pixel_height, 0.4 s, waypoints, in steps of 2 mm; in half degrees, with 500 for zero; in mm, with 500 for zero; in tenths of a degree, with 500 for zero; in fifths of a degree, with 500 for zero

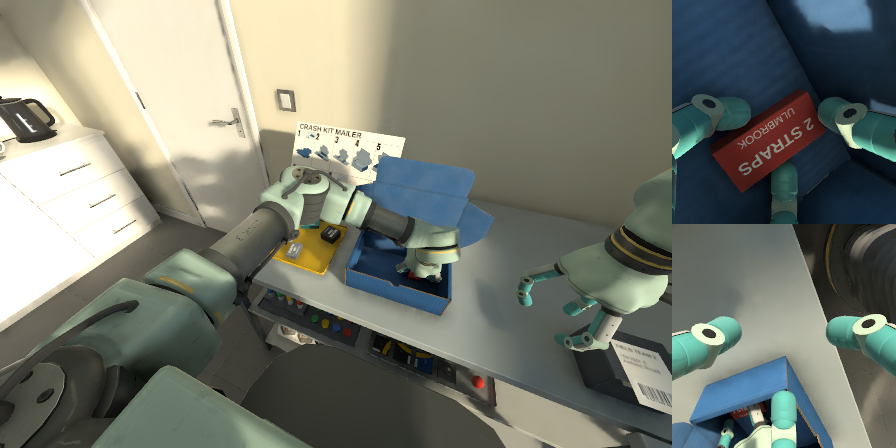R 360 362 176, -1 100 0, -97 0 -26, 59, tips 0 -38 147, 33 19 147, -32 19 147. L 236 536 407, 16 88 44, 31 -47 83, 48, tips 0 32 146, 27 -16 146, -28 -16 146. Base. Head 22 42. Camera 1411, 0 67 74, 100 0 0

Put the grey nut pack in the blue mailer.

R553313524500500500501t500500500i500501500m500501500 L419247475500500500506t500503501i503499501m498498501 B500500500
